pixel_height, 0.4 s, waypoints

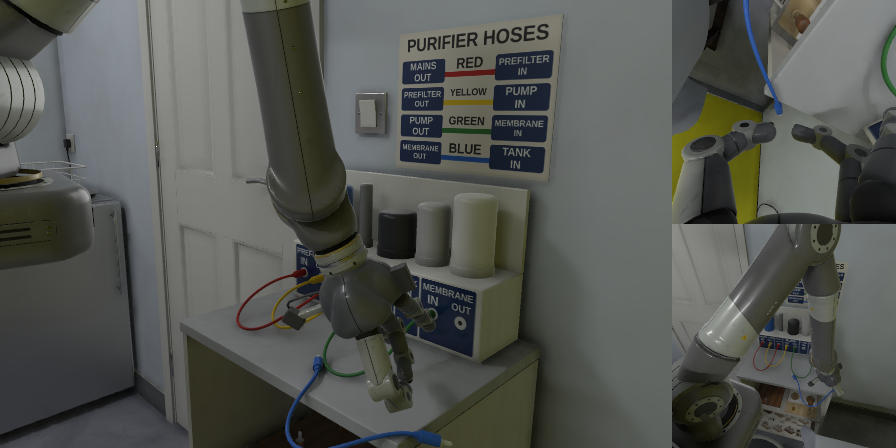R 89 333 592, 43 90 1, 19 -10 98, 18, tips 0 -22 158, 30 124 157, 0 20 160, -30 125 157. Camera 394, 0 21 98, 100 0 0

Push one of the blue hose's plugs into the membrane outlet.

R409406037497486521499t500500500i500500500m500500499r500500500
